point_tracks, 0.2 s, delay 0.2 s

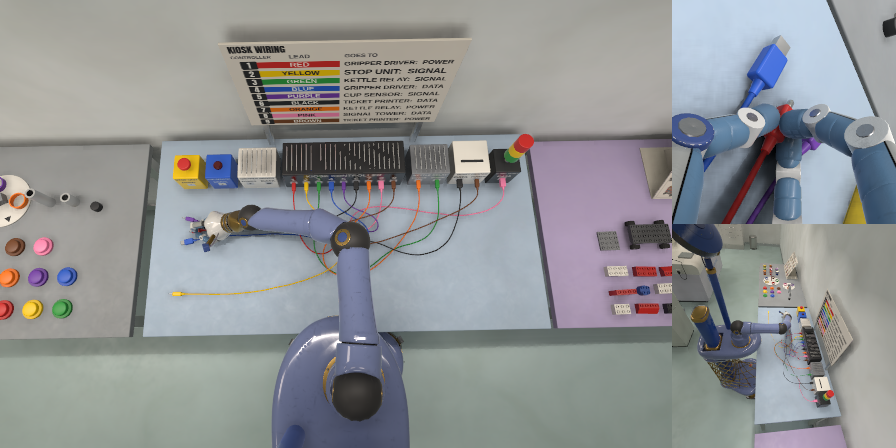R -442 21 1285, -81 16 57, -30 -94 -16, 5, tips 0 -12 145, 5 3 141, -10 10 145. Base. Camera 1264, 0 -26 -97
0: (220.7, 223.8, 1.216)
1: (197.8, 233.3, 1.287)
2: (195.1, 226.0, 1.283)
3: (0.000, -0.012, 0.145)
4: (0.005, 0.003, 0.141)
5: (-0.010, 0.010, 0.145)
base: (0.000, 0.000, 0.000)

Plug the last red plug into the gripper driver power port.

0: (219.2, 222.5, 1.201)
1: (195.8, 231.4, 1.271)
2: (193.6, 225.4, 1.267)
3: (0.000, -0.005, 0.142)
4: (0.002, 0.002, 0.140)
5: (-0.001, 0.001, 0.140)
base: (0.000, 0.000, -0.001)
